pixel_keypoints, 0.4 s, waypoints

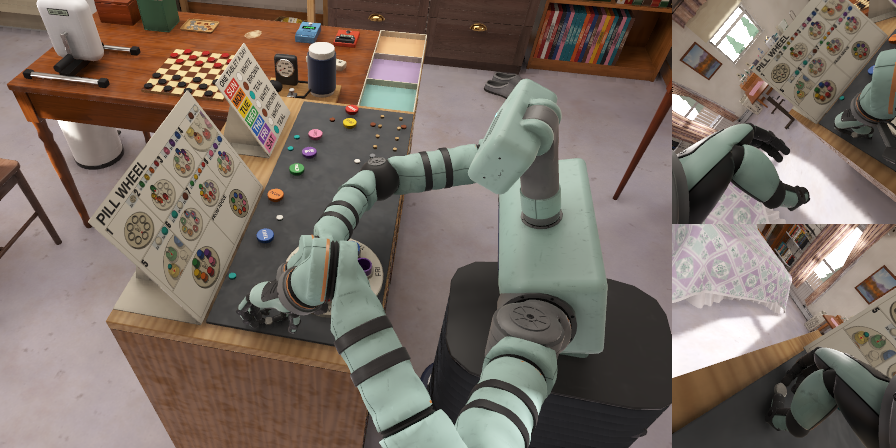R -135 195 1031, -3 69 72, -99 7 -11, 5, tips 15 26 90, 15 52 91, 5 36 63. L -95 151 790, 0 70 72, 96 21 -20, 45, tips 13 -11 105, 18 -69 106, 3 -68 105. Camera 881, 1 -70 -72

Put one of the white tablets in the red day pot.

R428589498438642498427643498t500500499i500499500m500500498 L431572500459654500416637501t500501500i500500500m500500501
